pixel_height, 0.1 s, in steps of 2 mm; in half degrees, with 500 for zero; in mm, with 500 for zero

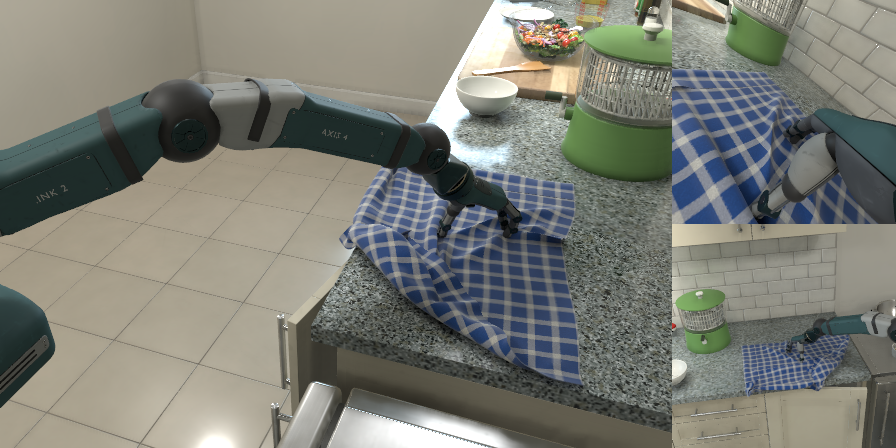R 246 598 897, 1 97 25, 99 -4 10, 96, tips 15 -9 123, 21 103 125, 3 102 125. Camera 1523, 0 55 84, 100 -1 0

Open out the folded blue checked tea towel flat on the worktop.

R469228462491490501500t500499501i500500500m500498501
